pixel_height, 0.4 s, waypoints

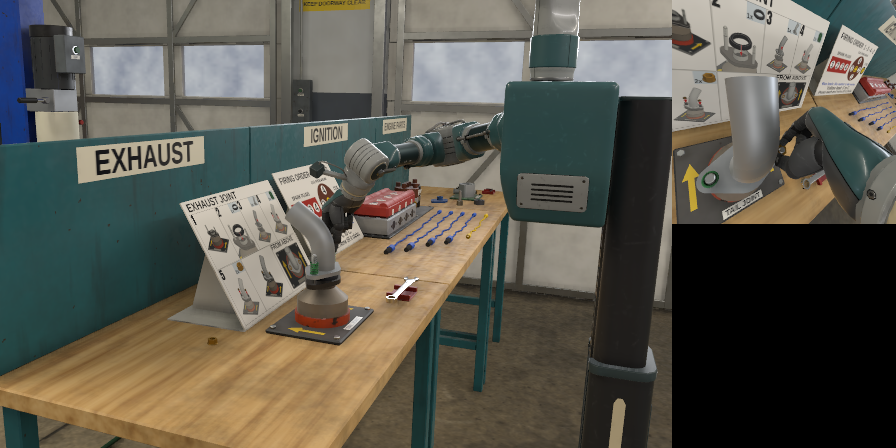R -4 325 1356, -7 99 -8, -40 5 92, 3, tips 15 33 124, 16 60 125, 7 43 65, -10 40 59, -21 40 53. Base. Camera 491, 0 20 98, 100 -2 0

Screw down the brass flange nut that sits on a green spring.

R332244166500502499497t503505499i500495499m500501498r500502498l500501498 B500500500
